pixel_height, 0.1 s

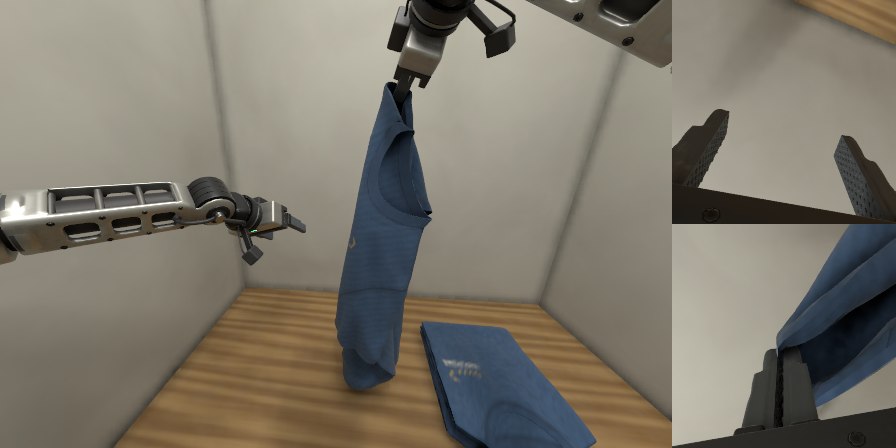R 114 -98 453, -6 48 88, -30 83 -47, 2. L -124 189 520, 37 53 77, -93 29 24, 82. Base. Head 3 18. Camera 620, 0 31 95, 100 0 0

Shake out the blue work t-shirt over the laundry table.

R401082730499512514498 L284231431 B500500500
